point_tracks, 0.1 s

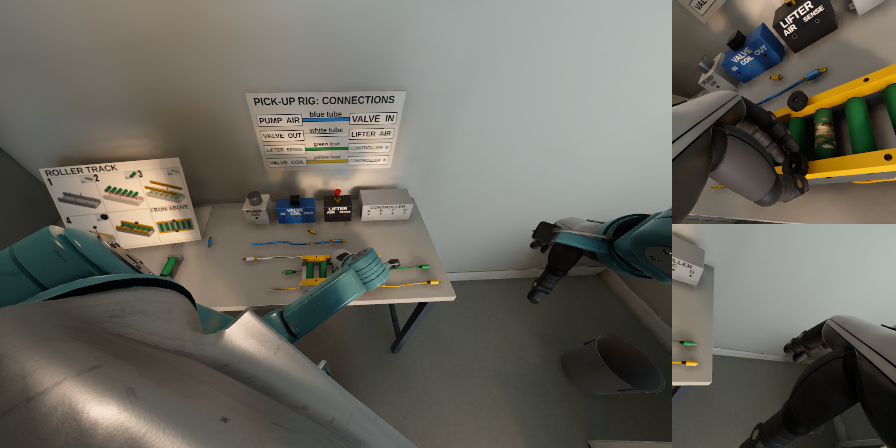R 336 73 372, 0 68 73, 57 -60 56, 96, tips 15 -12 123, 21 106 124, 4 106 125. L 23 154 672, 0 68 73, 54 62 -58, 24, tips 14 -26 125, 24 -65 126, 6 -66 125. Base. Head 35 47. Camera 669, 0 -68 -73
0: (600.0, 216.4, 0.284)
1: (534.8, 294.3, 0.340)
2: (539.7, 244.4, 0.404)
3: (0.015, -0.012, 0.123)
4: (0.021, 0.106, 0.124)
5: (0.004, 0.106, 0.125)
10: (343.8, 250.8, 0.584)
11: (346.8, 280.1, 0.659)
12: (338.6, 269.1, 0.684)
13: (0.014, -0.026, 0.125)
14: (0.024, -0.065, 0.126)
15: (0.006, -0.066, 0.125)
base: (0.000, 0.000, 0.000)
head: (0.613, 0.821)

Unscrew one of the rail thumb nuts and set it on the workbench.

0: (599.9, 216.4, 0.284)
1: (534.6, 294.3, 0.340)
2: (539.6, 244.4, 0.404)
10: (343.9, 250.1, 0.582)
11: (344.3, 281.3, 0.653)
12: (341.0, 267.0, 0.686)
13: (0.014, -0.023, 0.125)
14: (0.024, -0.068, 0.126)
15: (0.006, -0.070, 0.125)
